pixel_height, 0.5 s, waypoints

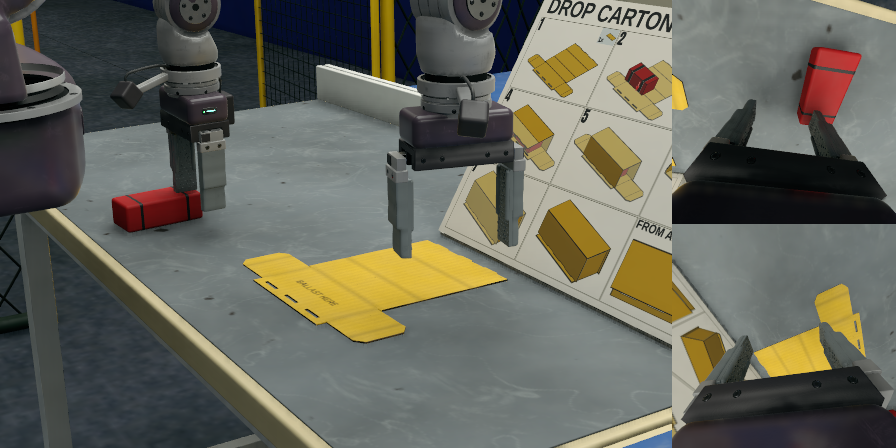R 101 340 998, 0 100 -1, -97 -1 -25, 94. L -178 371 1292, -1 100 3, -49 -3 87, 75. Base. Camera 416, -1 31 95, 100 3 0

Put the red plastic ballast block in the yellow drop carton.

R458237075501497500500 L195186050498500499499 B500500500
